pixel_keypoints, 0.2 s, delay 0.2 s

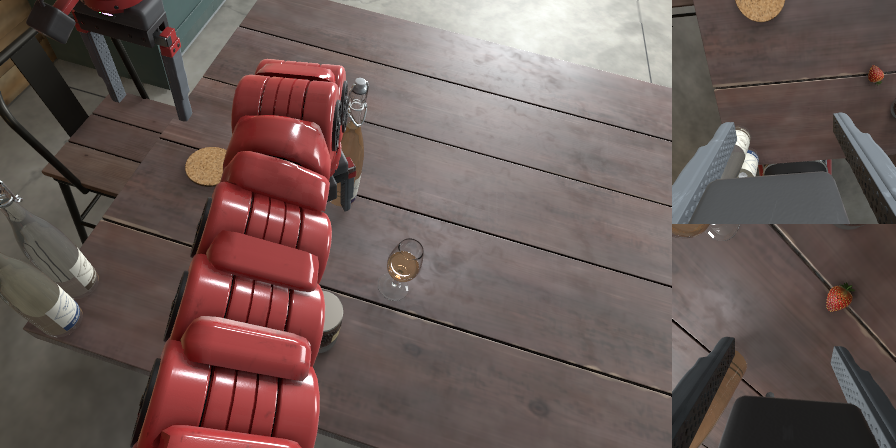R -27 -17 684, 1 45 89, -92 35 -17, 80. L -232 -155 554, -9 54 84, 96 28 -8, 80. Camera 713, 9 -54 -84

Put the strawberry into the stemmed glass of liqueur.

R463436505498486502435501511 L284180500351330500278299500
